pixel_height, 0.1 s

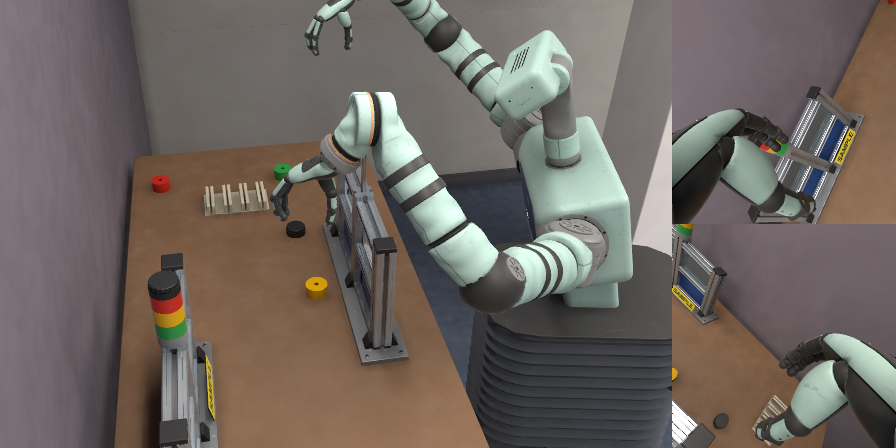R -8 639 1552, 4 99 -11, -96 1 -27, 59, tips 6 4 104, 17 75 106, 3 75 106. L -44 677 977, -1 100 -6, 98 0 -20, 59, tips 10 -4 104, 18 -76 105, 4 -75 105. Base. Camera 1142, 0 58 81, 100 0 0

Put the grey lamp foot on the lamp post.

R330047503500500500499t500499500i500500500m500500500 L306214464500500500499t500501500i500501500m500500500 B488448557
